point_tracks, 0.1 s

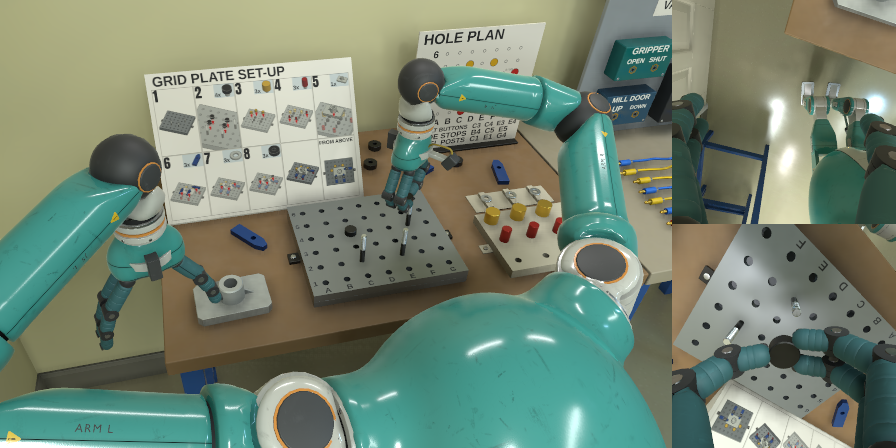R 127 -41 1048, -2 76 65, -54 54 -65, 16, tips 0 -18 129, 12 14 131, -12 15 131. L -233 118 770, -4 76 65, 87 -29 40, 126, tips 0 75 145, 12 -74 147, -12 -74 147. Base. Camera 787, 3 -76 -65
0: (412.3, 143.9, 0.970)
1: (409.8, 195.1, 1.060)
2: (400.6, 205.3, 1.037)
3: (0.000, -0.018, 0.129)
4: (0.012, 0.014, 0.131)
5: (-0.012, 0.015, 0.131)
10: (144.0, 245.6, 0.692)
11: (212.4, 293.4, 0.799)
12: (103.3, 332.4, 0.741)
13: (0.000, 0.075, 0.145)
14: (0.012, -0.074, 0.147)
15: (-0.012, -0.074, 0.147)
base: (0.000, 0.000, 0.000)

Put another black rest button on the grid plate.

0: (383.0, 151.6, 0.981)
1: (380.9, 203.9, 1.065)
2: (374.6, 209.7, 1.052)
3: (0.000, -0.015, 0.128)
4: (0.012, 0.011, 0.129)
5: (-0.012, 0.010, 0.129)
10: (144.0, 245.6, 0.692)
11: (212.4, 293.3, 0.798)
12: (103.3, 332.4, 0.741)
